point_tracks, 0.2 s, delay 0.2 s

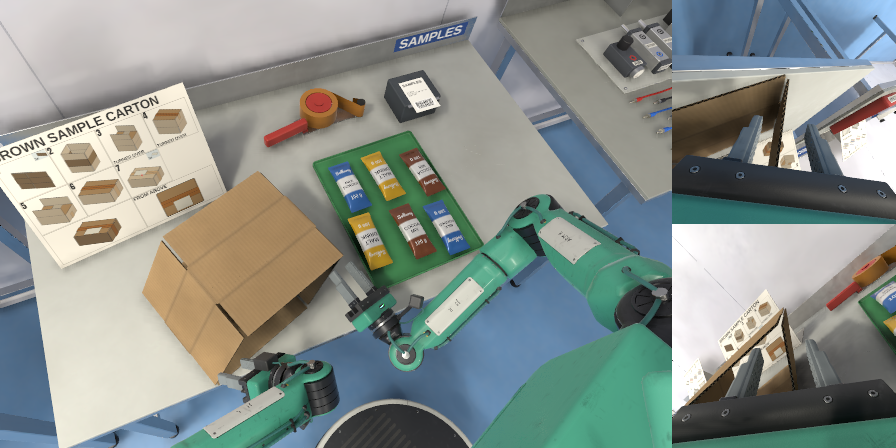R 16 104 992, -62 -76 21, 57 -24 79, 50. L -202 295 927, -81 5 59, -56 25 -79, 50. Base. Camera 1051, 7 -46 -88
0: (378.1, 316.3, 0.967)
1: (333.2, 276.9, 0.964)
2: (351.5, 266.2, 1.020)
10: (278.5, 379.1, 0.857)
11: (221.2, 379.0, 0.899)
12: (246.9, 361.6, 0.955)
base: (0.000, 0.000, 0.000)

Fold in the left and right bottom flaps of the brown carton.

0: (364.3, 301.5, 0.979)
1: (322.1, 261.5, 0.984)
2: (336.6, 254.0, 1.027)
10: (264.2, 363.0, 0.868)
11: (211.7, 361.3, 0.918)
12: (231.2, 349.4, 0.959)
